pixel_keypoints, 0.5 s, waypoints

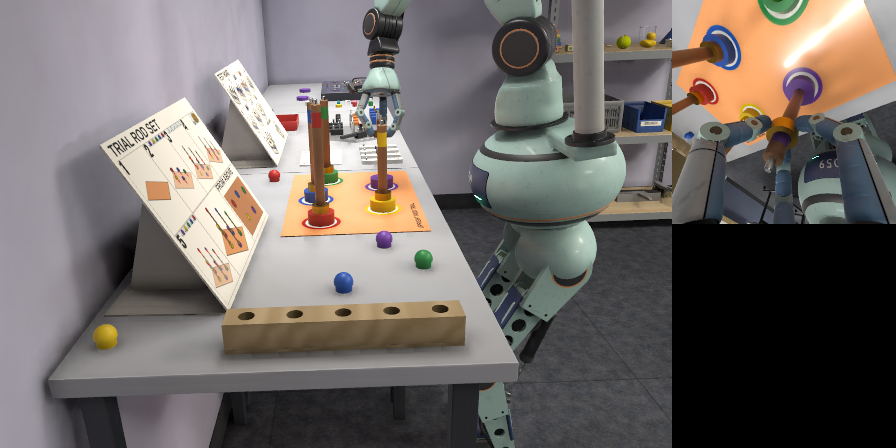R 108 -219 1407, -1 100 3, 94 0 34, 32, tips 0 -25 145, 20 11 145, -21 12 146. Base. Camera 433, -4 -93 -35

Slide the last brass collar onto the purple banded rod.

R545319531535386513551391511t500500500i499500500m502499499 B500500500
